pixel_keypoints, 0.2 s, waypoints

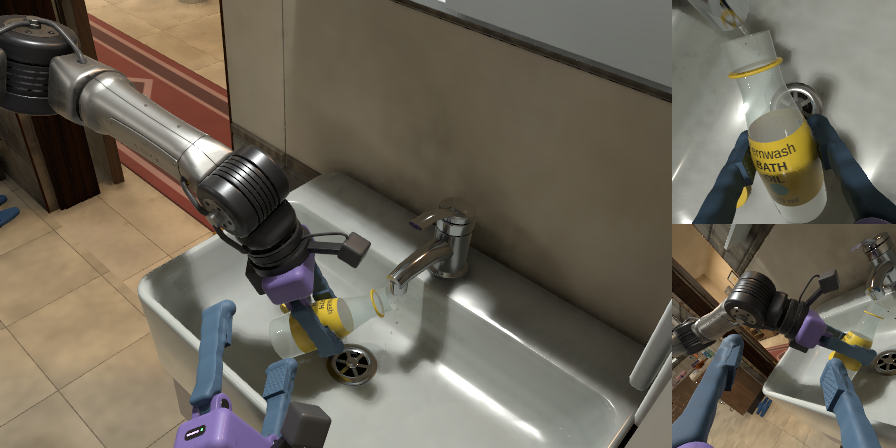R -73 108 545, 1 -64 77, 54 65 53, 74. L -9 117 742, 39 71 58, -1 64 -77, 46. Camera 1401, 3 -77 -64

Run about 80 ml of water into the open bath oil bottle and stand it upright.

R396870499378635498448728501 L452542499496675504496620494
